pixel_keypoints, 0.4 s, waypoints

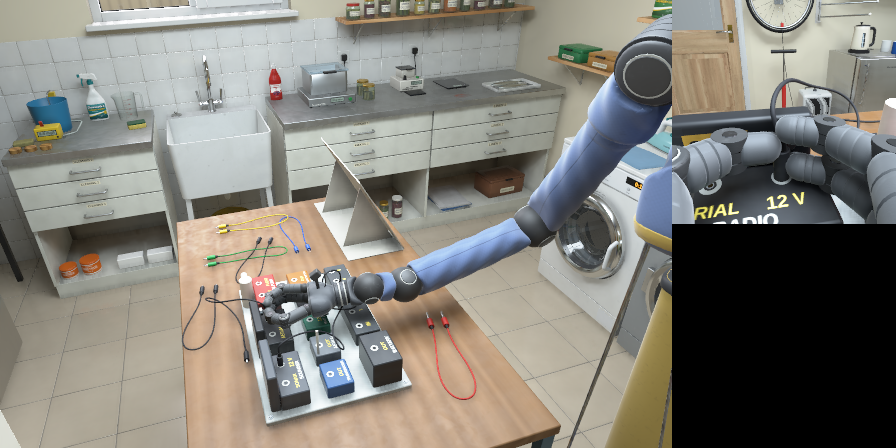R -176 213 1217, -98 20 -3, -11 -43 90, 0, tips 0 -14 159, 15 3 160, -15 12 161. Base. Camera 871, -3 -87 -50

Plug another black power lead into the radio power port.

R476612500429633493429620506t500492499i500517500m500508499 B500500500
